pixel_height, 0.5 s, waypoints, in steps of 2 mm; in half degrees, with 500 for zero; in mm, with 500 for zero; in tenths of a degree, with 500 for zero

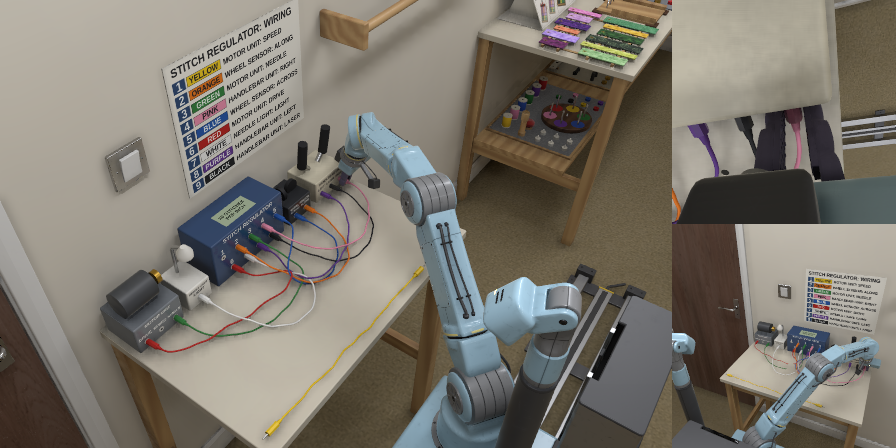R 14 1060 1341, -25 95 18, 59 0 81, 14. Base. Camera 1939, 0 67 74, 100 1 0

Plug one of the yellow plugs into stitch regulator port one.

R343178442500500500505 B500500500
